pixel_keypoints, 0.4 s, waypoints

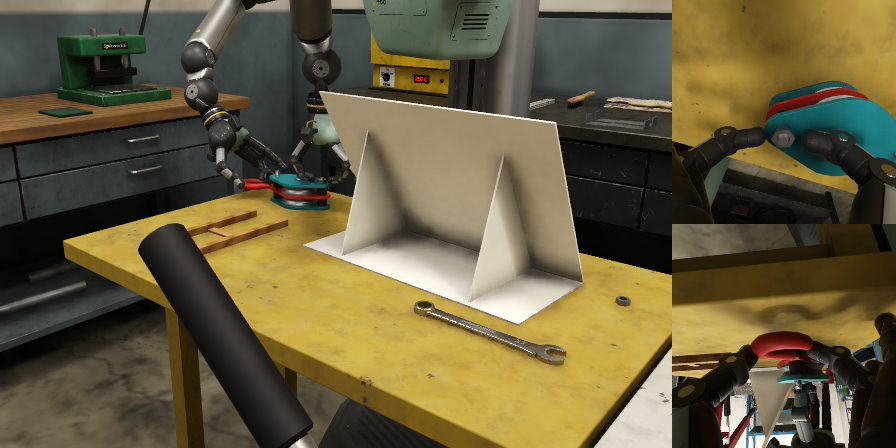R -187 -99 1437, 51 84 -20, 67 -24 71, 42, tips 0 -32 144, 23 83 143, 0 28 145, -23 82 143. L -29 -84 1340, -1 95 32, -92 -13 36, 28, tips 0 24 129, 23 -102 129, 0 -22 130, -23 -101 130. Base. Camera 1263, 0 -95 -32

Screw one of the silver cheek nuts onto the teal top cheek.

R390369502408437506423432499t500511498i500501499m500483496r500501499 L485351501472440486497435515t500500500i500500500m500500500r500499499 B500500500
